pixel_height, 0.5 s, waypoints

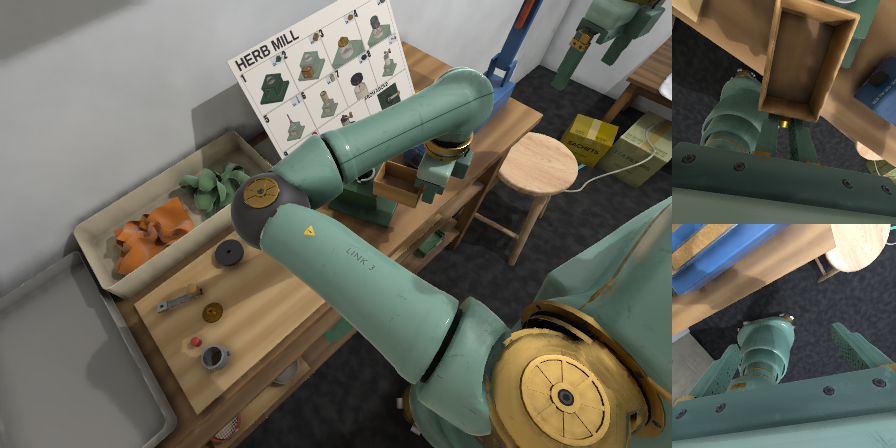R 411 396 529, 0 100 0, 88 0 48, 110. L 141 522 367, -1 100 -1, 44 1 90, 14. Base. Camera 641, -6 86 50, 100 7 0

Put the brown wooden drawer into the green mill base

R585068245500500500500 L439197058502486499486
